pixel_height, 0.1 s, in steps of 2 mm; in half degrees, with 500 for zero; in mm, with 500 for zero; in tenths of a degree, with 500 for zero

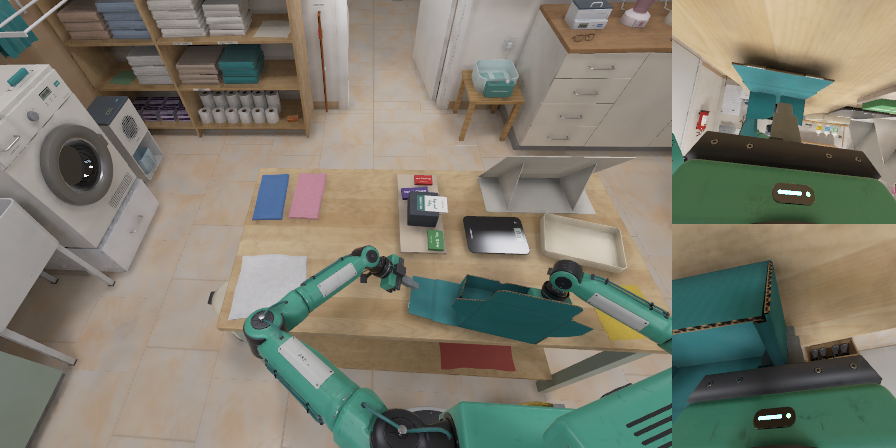R 585 1086 372, -12 95 -30, 97 5 -23, 9. L 209 1033 481, 79 58 -19, 24 0 97, 0. Base. Camera 1988, -4 81 58, 100 5 0

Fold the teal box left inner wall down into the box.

R534321451499500503498 L404285468503500514500
